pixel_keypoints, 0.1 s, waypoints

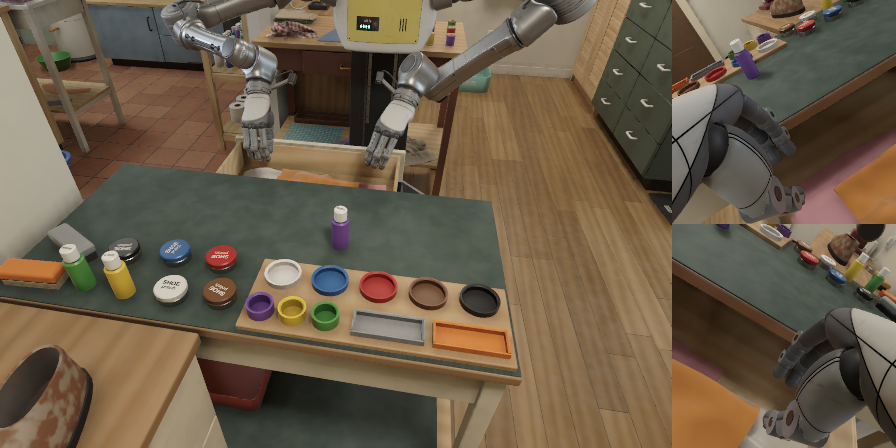R -182 -191 1143, 10 84 53, -17 54 -83, 33, tips 15 26 134, 25 76 135, 7 75 135, -12 75 131. L 97 -166 1083, -27 78 56, 32 -48 82, 33, tips 15 -26 134, 25 -75 135, 6 -75 135, -11 -76 131. Base. Camera 1376, 0 -78 -63

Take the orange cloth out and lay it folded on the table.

R425332500436392504429406498t500500500i500500500m500500500r500499500 L541340510533400512527414507t500499500i500500500m500501500 B500501500
